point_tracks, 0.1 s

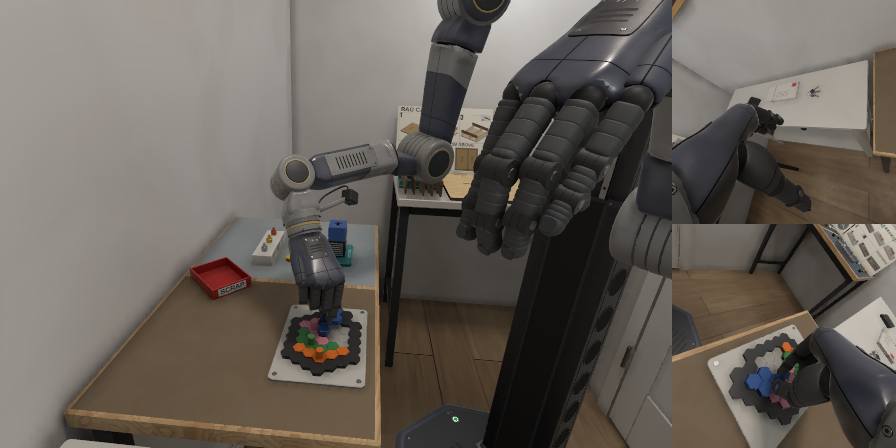R -17 151 671, -2 91 41, 43 37 -82, 0, tips 16 37 124, 16 58 125, 7 45 63, -10 43 56, -22 42 51. L 139 -10 275, -3 92 39, 85 -19 50, 96, tips 15 12 123, 21 -106 124, 4 -106 125, -13 -107 122, -28 -104 102. Base. Camera 443, 3 -92 -39
0: (325.4, 248.8, 0.623)
1: (322.5, 307.7, 0.680)
2: (327.3, 314.2, 0.663)
3: (0.016, 0.037, 0.124)
4: (0.016, 0.058, 0.125)
5: (0.007, 0.045, 0.063)
6: (-0.010, 0.043, 0.056)
7: (-0.022, 0.042, 0.051)
10: (578.9, 16.0, 0.227)
11: (577.3, 195.8, 0.303)
12: (477.5, 224.4, 0.246)
13: (0.015, 0.012, 0.123)
14: (0.021, -0.106, 0.124)
15: (0.004, -0.106, 0.125)
16: (-0.013, -0.107, 0.122)
17: (-0.028, -0.104, 0.102)
base: (0.000, 0.000, 0.000)

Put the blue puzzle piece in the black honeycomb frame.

0: (326.0, 249.2, 0.623)
1: (322.7, 308.5, 0.679)
2: (327.5, 315.0, 0.662)
3: (0.018, 0.051, 0.119)
4: (0.018, 0.045, 0.120)
6: (-0.011, 0.043, 0.056)
7: (-0.021, 0.042, 0.051)
10: (579.2, 16.0, 0.227)
11: (577.5, 195.9, 0.303)
12: (477.7, 224.4, 0.246)
